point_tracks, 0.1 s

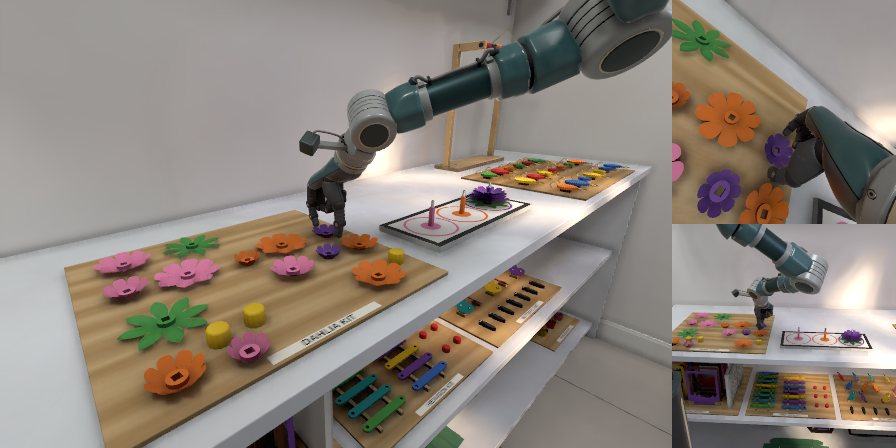R -19 2 665, 2 94 34, -60 -27 75, 37, tips 15 11 125, 15 83 126, 6 43 74, -10 41 66, -21 39 60. Base. Camera 261, -2 -94 -35
0: (323.6, 161.4, 0.623)
1: (334.1, 228.2, 0.643)
2: (316.9, 220.2, 0.686)
3: (0.015, 0.011, 0.125)
4: (0.015, 0.083, 0.126)
5: (0.006, 0.043, 0.074)
6: (-0.010, 0.041, 0.066)
7: (-0.021, 0.039, 0.060)
base: (0.000, 0.000, 0.000)

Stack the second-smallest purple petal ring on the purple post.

0: (324.0, 163.5, 0.624)
1: (334.6, 230.2, 0.644)
2: (317.2, 222.1, 0.687)
5: (0.006, 0.043, 0.073)
6: (-0.010, 0.041, 0.065)
7: (-0.021, 0.038, 0.059)
